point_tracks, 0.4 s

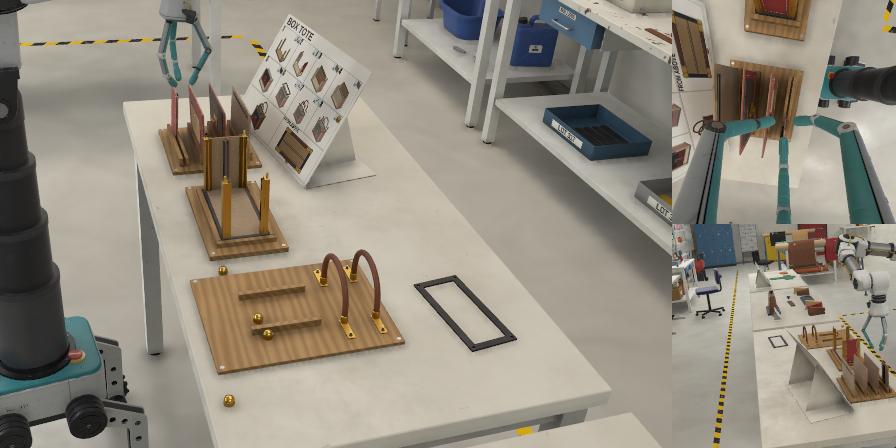R -353 -330 1859, -7 85 52, -100 -8 0, 32, tips 0 -23 200, 19 11 199, -20 11 200. Base. Camera 909, 8 -85 -53
0: (178.7, 27.0, 1.796)
1: (191.7, 79.2, 1.859)
2: (169.0, 77.4, 1.859)
3: (0.000, -0.023, 0.200)
4: (0.019, 0.011, 0.199)
5: (-0.020, 0.011, 0.200)
base: (0.000, 0.000, 0.000)

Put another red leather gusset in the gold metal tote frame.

0: (170.1, 23.1, 1.837)
1: (183.0, 73.1, 1.906)
2: (160.2, 73.6, 1.893)
3: (0.000, -0.023, 0.199)
4: (0.020, 0.011, 0.200)
